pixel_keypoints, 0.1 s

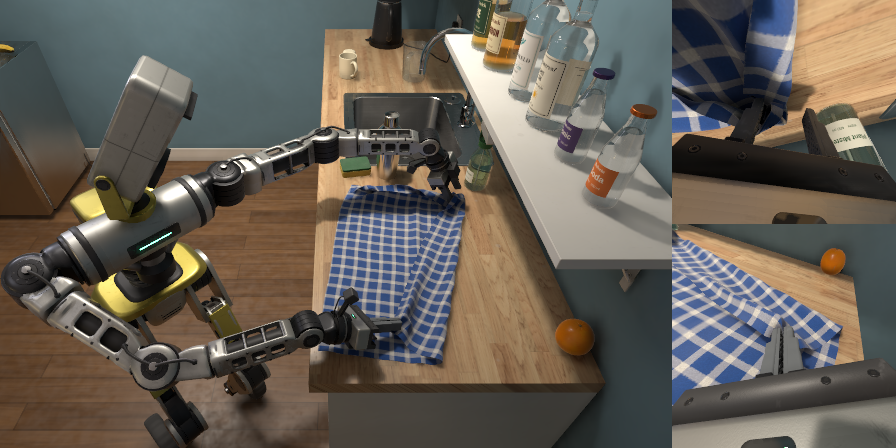R 131 223 983, 91 4 40, 38 29 -88, 2. L 359 -95 1341, 50 63 59, 43 -77 46, 50. Camera 1775, 0 -74 -68

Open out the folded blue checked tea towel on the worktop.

R509648493551635512565655476 L603407495
